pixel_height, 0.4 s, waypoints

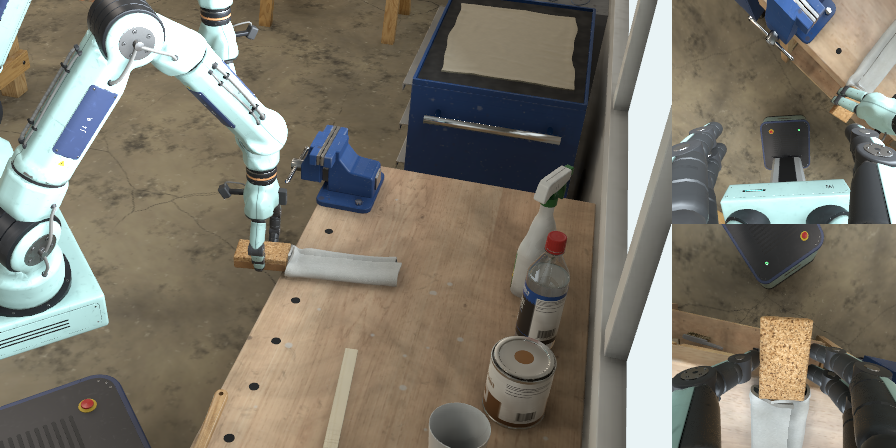R -116 1098 1404, 0 100 0, 11 0 99, 57, tips 0 -40 176, 15 39 178, -15 39 178. L -214 860 1599, 0 100 0, 49 0 -87, 152, tips 0 92 177, 15 -91 178, -15 -91 178. Camera 1131, 2 59 81, 100 -3 0

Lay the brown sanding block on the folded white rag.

R267249033500500500485t500512498i500491499m500490498 L219100271
